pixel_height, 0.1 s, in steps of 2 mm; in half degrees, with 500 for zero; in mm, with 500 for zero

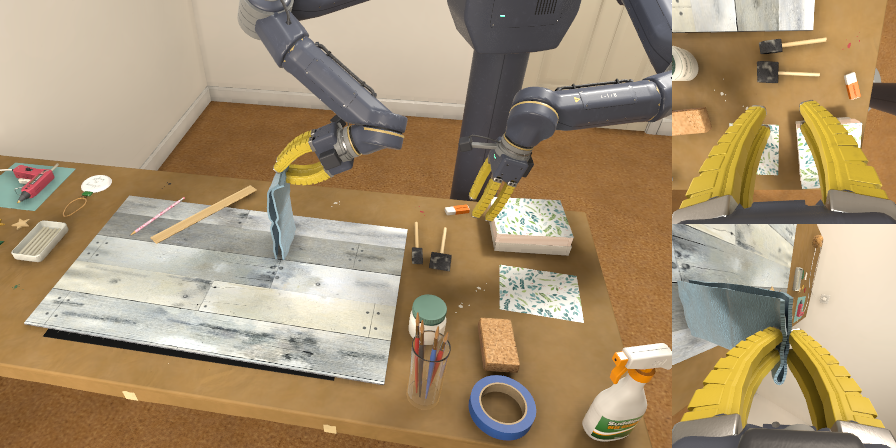R -125 633 925, -88 45 10, -45 -89 6, 3. L 308 719 898, -26 97 3, 10 0 99, 42. Camera 1607, -1 65 76, 100 1 0

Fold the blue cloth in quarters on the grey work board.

R280168488501500504497 L480206444500500500499
